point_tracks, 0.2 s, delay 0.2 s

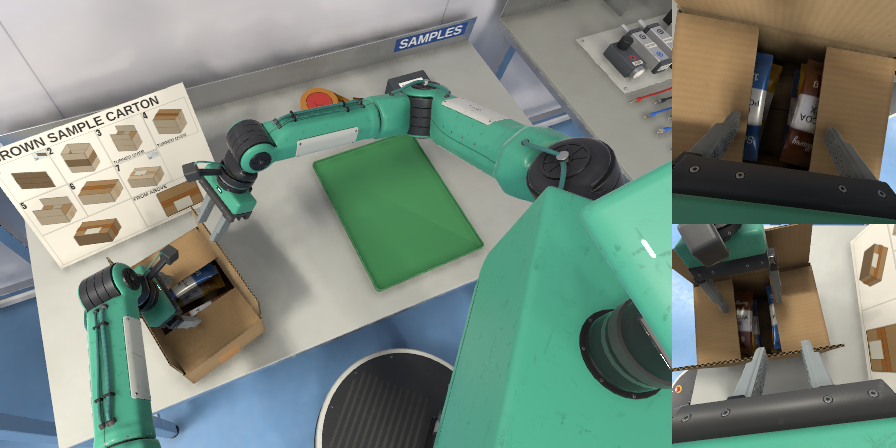R -252 4 921, -50 67 54, -62 -72 32, 40. L -319 157 949, 23 24 94, 61 72 -33, 100. Base. Camera 1051, 7 -46 -88
0: (231.3, 181.6, 0.856)
1: (216.6, 236.1, 0.911)
2: (200.7, 214.4, 0.931)
10: (143.1, 294.1, 0.836)
11: (194.3, 322.7, 0.929)
12: (165.0, 277.5, 0.969)
base: (0.000, 0.000, 0.000)

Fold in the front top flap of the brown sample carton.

0: (227.7, 190.6, 0.864)
1: (212.7, 244.4, 0.918)
2: (196.8, 222.8, 0.938)
10: (143.3, 294.5, 0.837)
11: (194.5, 322.8, 0.931)
12: (165.1, 277.8, 0.970)
